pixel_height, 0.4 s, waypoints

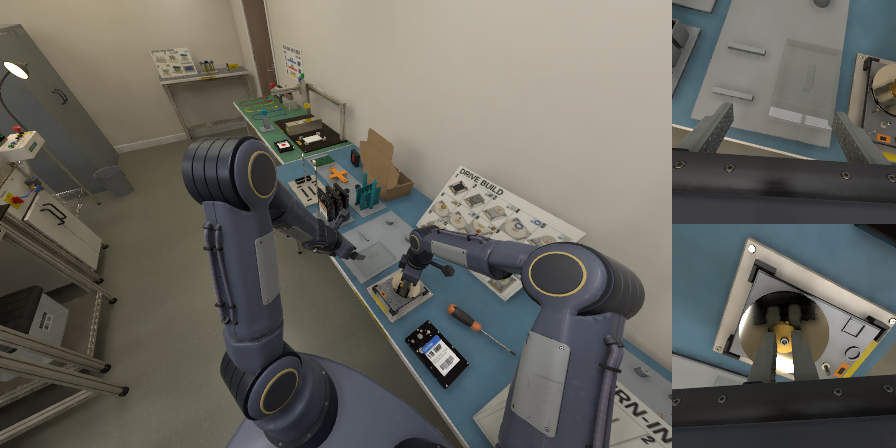R 243 682 391, 0 100 0, -49 0 -87, 14. L 50 610 485, 49 76 42, 65 0 -76, 101. Camera 736, 0 72 70, 100 0 0

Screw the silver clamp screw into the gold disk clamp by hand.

R407281053500398500500 L350246126500500500500
